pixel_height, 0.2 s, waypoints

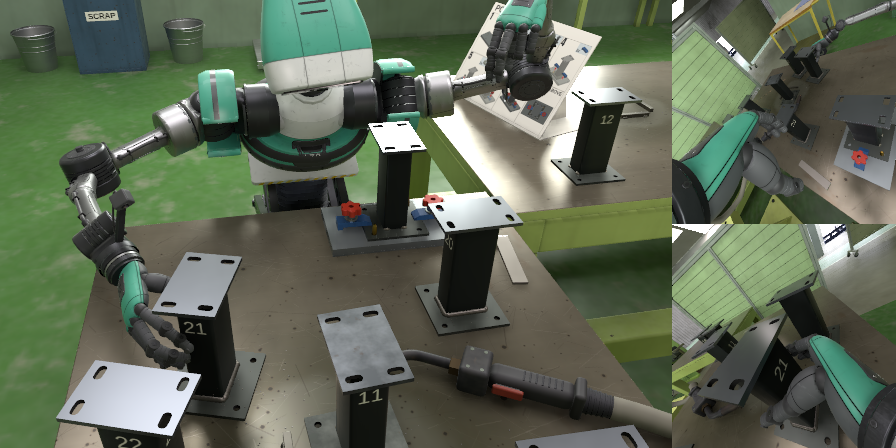R -200 595 645, 92 38 -13, -14 0 -99, 96, tips 15 -12 123, 21 104 125, 3 106 125, -12 107 122, -28 105 102. L 301 366 1063, -5 99 -9, 49 10 87, 77, tips 15 -1 124, 24 -92 125, 6 -93 125, -10 -40 66, -21 -39 60. Base. Camera 722, 0 55 83, 100 0 0

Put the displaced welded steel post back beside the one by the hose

R206321127500500500500t499499500i500502499m500500500r500500500l500500500 L501068356500500500501t500500500m500500500r500500500l501500499 B500500500
